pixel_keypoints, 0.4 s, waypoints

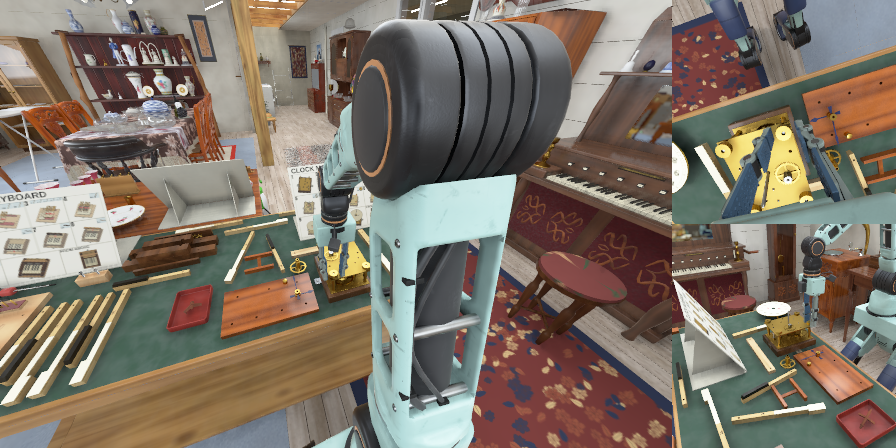R -7 134 646, -2 81 58, -96 15 -23, 39. Base. Camera 603, 0 -81 -58

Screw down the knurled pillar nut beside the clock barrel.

R497520501505562509488574492 B500500500
